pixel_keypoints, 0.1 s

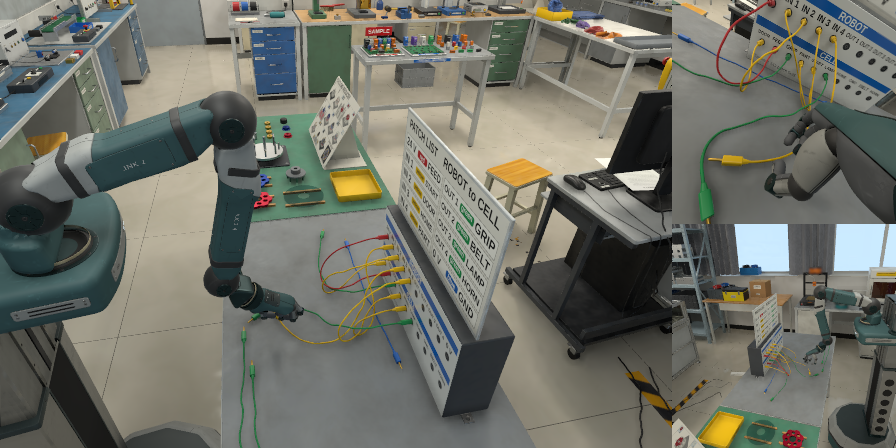R -139 241 1103, -3 63 77, 100 2 2, 14, tips 17 27 107, 17 68 108, 6 44 74. Base. Camera 889, 1 -81 -58

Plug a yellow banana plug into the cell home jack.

R439606511437644507448643508t500500500i500500500m500500500 B500500500
